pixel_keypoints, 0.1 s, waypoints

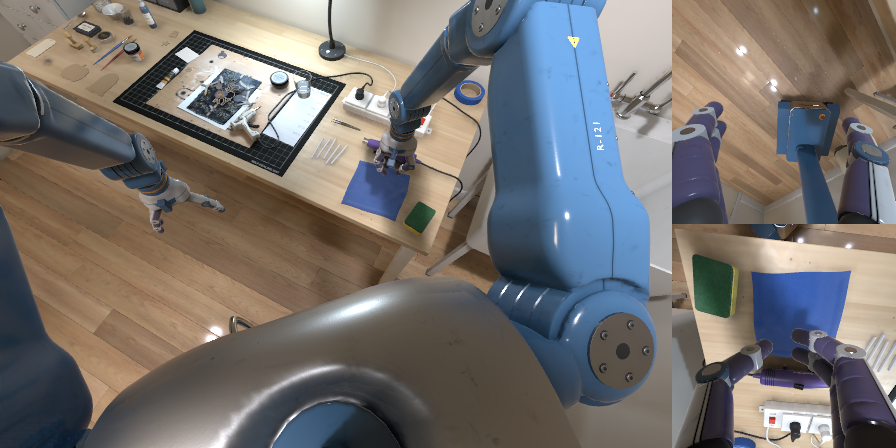R 161 -159 823, 2 42 91, -95 -28 14, 20, tips 0 -21 145, 12 16 146, -12 16 146. L -363 -19 703, -1 42 91, 95 -28 14, 126, tips 0 75 145, 12 -74 147, -12 -74 147. Camera 1584, 1 -42 -91

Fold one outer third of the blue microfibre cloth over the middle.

R545375533542418530535414527t500517494i500488496m500488496 L327450500
